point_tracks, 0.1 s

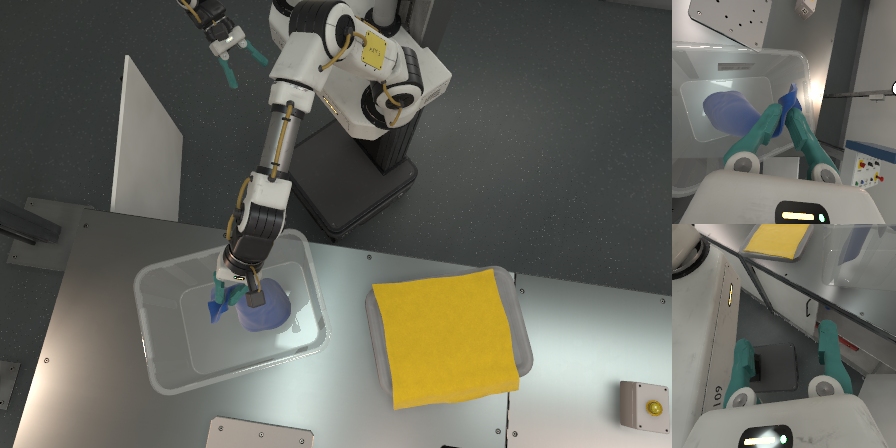R -197 -342 1089, 53 76 39, -75 63 -21, 72. L -197 131 875, -41 72 56, -90 -23 -36, 4. Camera 1296, 2 -26 -97
0: (214.0, 22.3, 1.043)
1: (263.2, 59.8, 1.099)
2: (231.0, 82.8, 1.080)
10: (246.2, 249.3, 0.808)
11: (219.2, 294.2, 0.871)
12: (232.2, 296.6, 0.879)

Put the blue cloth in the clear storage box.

0: (214.1, 22.4, 1.043)
1: (263.3, 59.9, 1.099)
2: (231.1, 82.9, 1.080)
10: (247.4, 260.2, 0.856)
11: (225.8, 299.3, 0.927)
12: (236.2, 300.9, 0.934)
